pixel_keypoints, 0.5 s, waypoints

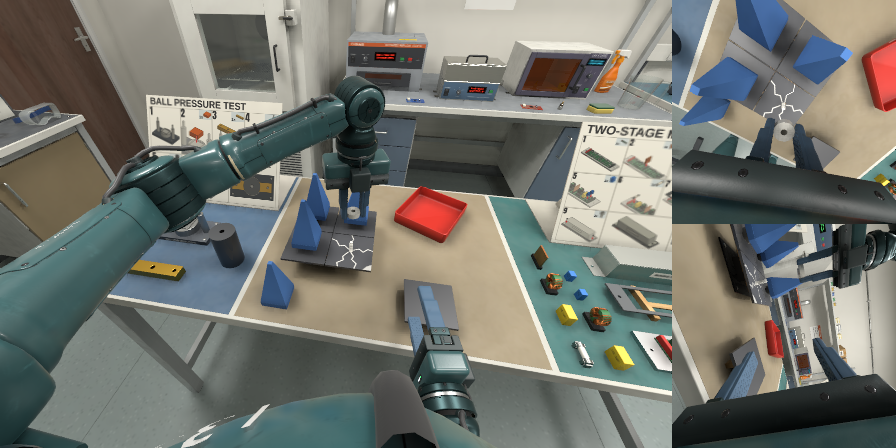R 139 143 447, 1 -64 77, 0 -77 -64, 78. L 34 -26 539, 0 74 68, 99 -11 12, 26. Base. Camera 515, 0 -74 -67

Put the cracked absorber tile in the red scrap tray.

R559718552545624514549594575 L519399500526477499506481501
